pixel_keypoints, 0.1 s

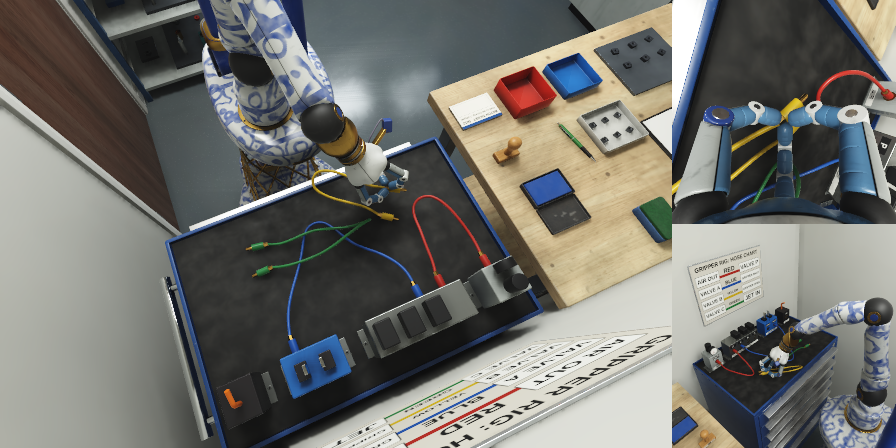R 116 -78 818, 55 39 74, 26 76 -60, 8, tips 0 -12 132, 12 7 130, -9 6 133. Base. Camera 786, -1 -35 -94

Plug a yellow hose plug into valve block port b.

R522384465553424457556434461t500504497i499500500m507495495 B500500500
